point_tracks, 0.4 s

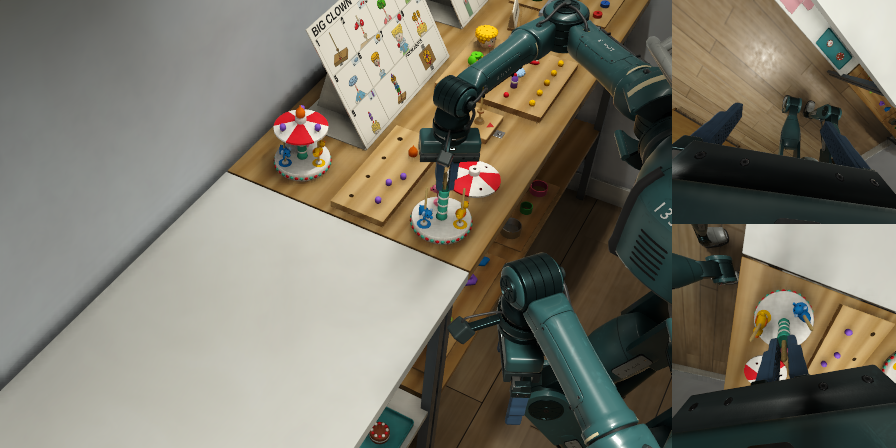R 213 -80 1699, 1 71 71, -100 1 0, 12. L 243 218 1219, 1 71 71, 4 -71 71, 110. Base. Camera 1261, -1 -71 -71
0: (449.5, 134.0, 1.614)
1: (452.4, 181.8, 1.699)
2: (436.0, 182.0, 1.699)
10: (520.7, 325.3, 1.135)
11: (504.2, 341.5, 1.265)
12: (513.1, 419.1, 1.174)
base: (0.000, 0.000, 0.000)

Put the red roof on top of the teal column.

0: (449.7, 132.5, 1.612)
1: (454.3, 180.7, 1.697)
2: (434.3, 180.8, 1.697)
10: (520.6, 325.2, 1.134)
11: (504.2, 341.4, 1.265)
12: (513.1, 419.0, 1.173)
